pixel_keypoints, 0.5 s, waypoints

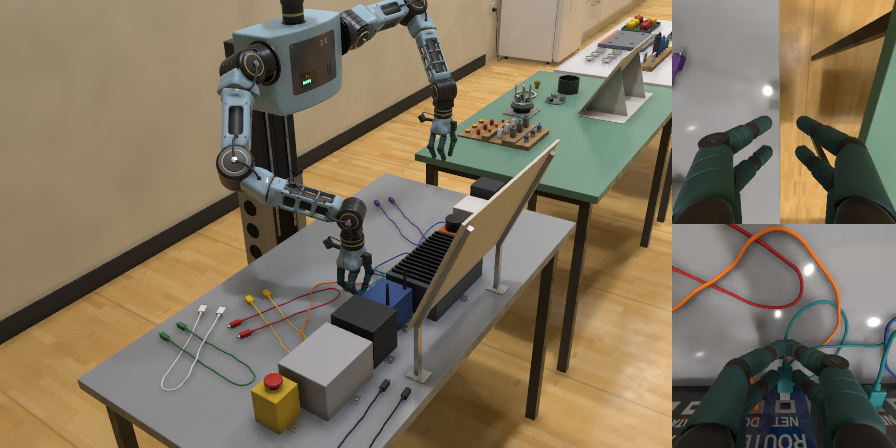R 48 168 1742, 5 86 50, 61 -43 67, 0, tips 19 -2 131, 19 6 132, -19 15 130, -19 -12 130. L 358 -237 2273, 5 87 49, 60 -42 68, 24, tips 19 20 131, 19 -20 131, -19 -21 131, -19 21 131. Base. Camera 1051, -6 -87 -49

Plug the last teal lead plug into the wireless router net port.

R525542491521603491527595495t500530477i500456460m500459469r500541468 L605344500608389501600398498t500501500i500500500m500499500r500500500 B500500500
